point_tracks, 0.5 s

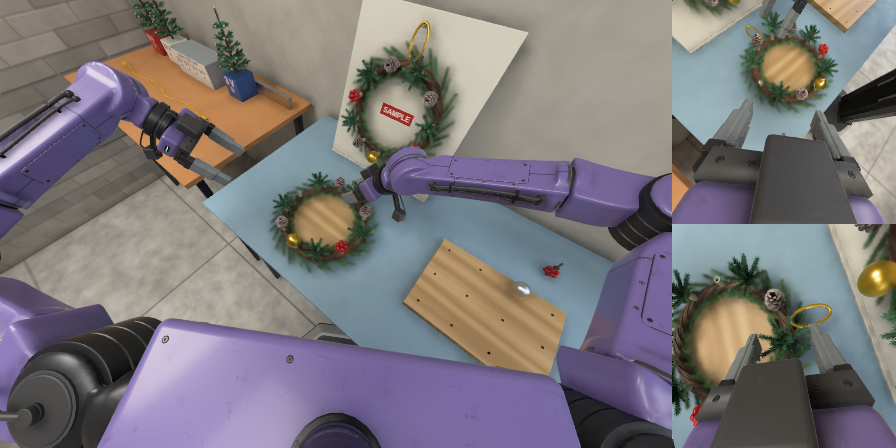R 61 -94 633, -41 4 91, 74 -57 35, 71. L -239 -137 510, 70 43 57, -10 85 -52, 84. Base. Camera 572, 0 -52 -86
0: (382.0, 180.7, 0.523)
1: (344.9, 198.3, 0.617)
2: (367.8, 181.5, 0.649)
10: (170.8, 127.3, 0.441)
11: (221.5, 179.9, 0.483)
12: (237.2, 147.3, 0.537)
base: (0.000, 0.000, 0.000)

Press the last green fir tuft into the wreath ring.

0: (381.7, 182.4, 0.531)
1: (346.1, 198.7, 0.626)
2: (366.8, 183.5, 0.655)
10: (170.9, 127.4, 0.442)
11: (221.6, 180.0, 0.483)
12: (237.3, 147.4, 0.537)
